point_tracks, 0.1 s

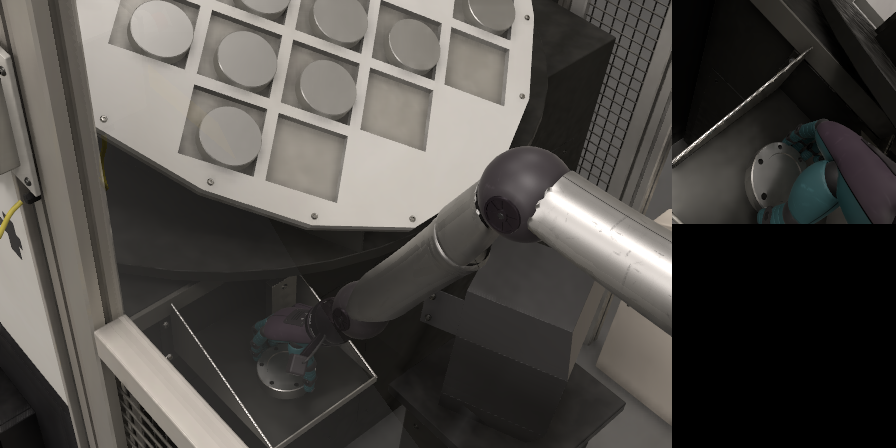R -76 216 1475, -5 71 71, -80 -45 40, 81, tips 16 2 125, 21 96 125, 3 98 125, -13 93 121, -27 91 108. Camera 1224, 5 -70 -71
0: (285.1, 316.1, 1.390)
1: (311.0, 384.9, 1.455)
2: (258.3, 350.9, 1.495)
3: (0.016, 0.002, 0.125)
4: (0.021, 0.096, 0.125)
5: (0.003, 0.098, 0.125)
6: (-0.013, 0.093, 0.121)
7: (-0.027, 0.091, 0.108)

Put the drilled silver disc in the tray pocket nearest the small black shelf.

0: (285.8, 314.9, 1.385)
1: (307.7, 381.4, 1.453)
2: (262.7, 352.2, 1.487)
3: (0.018, 0.051, 0.116)
4: (0.020, 0.068, 0.125)
5: (0.004, 0.082, 0.125)
6: (-0.012, 0.085, 0.121)
7: (-0.027, 0.093, 0.108)
